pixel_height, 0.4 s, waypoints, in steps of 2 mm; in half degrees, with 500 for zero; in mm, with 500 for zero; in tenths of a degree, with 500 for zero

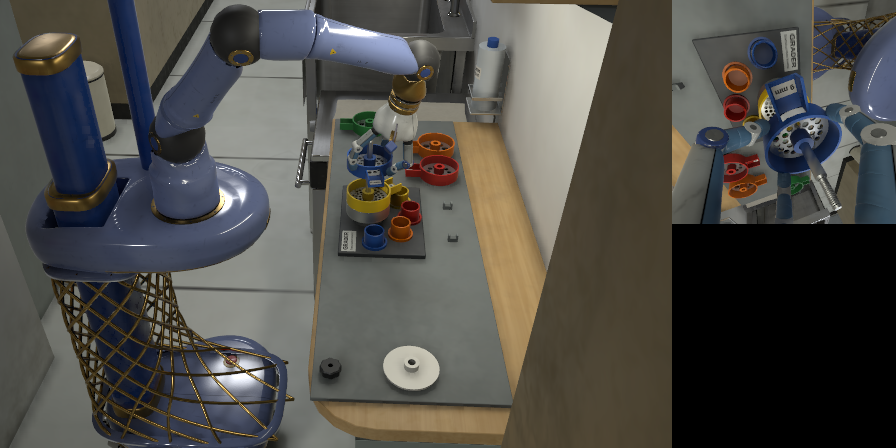R 96 707 1152, -22 96 18, -73 -29 63, 83, tips 0 -26 146, 53 29 147, -53 31 147. Base. Camera 1742, 0 60 80, 100 0 0

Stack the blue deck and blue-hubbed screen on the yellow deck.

R380177499500500500485t500506497i488495500m512494500 B500500500
